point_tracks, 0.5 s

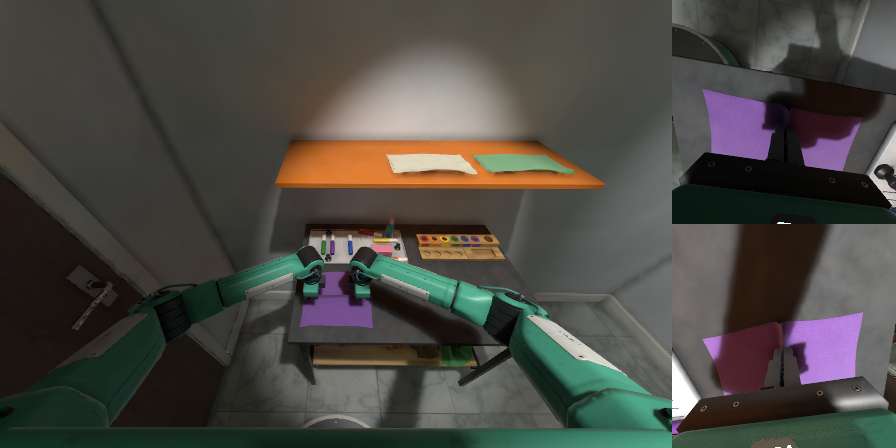R 86 267 824, 0 73 68, -1 68 -73, 2. L -81 263 827, 0 73 69, 2 -69 73, 2. Base. Head 0 43. Camera 771, 0 -73 -68
0: (360.9, 277.0, 0.742)
1: (358.1, 292.7, 0.832)
2: (358.5, 298.3, 0.816)
10: (310.7, 276.0, 0.745)
11: (313.3, 291.6, 0.836)
12: (312.8, 297.1, 0.819)
base: (0.000, 0.000, 0.000)
head: (0.002, 0.749)

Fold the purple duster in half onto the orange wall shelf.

0: (362.3, 269.2, 0.713)
1: (359.2, 286.3, 0.803)
2: (359.7, 292.1, 0.786)
10: (309.4, 268.1, 0.715)
11: (312.2, 285.6, 0.804)
12: (311.7, 290.6, 0.789)
head: (0.005, 0.749)
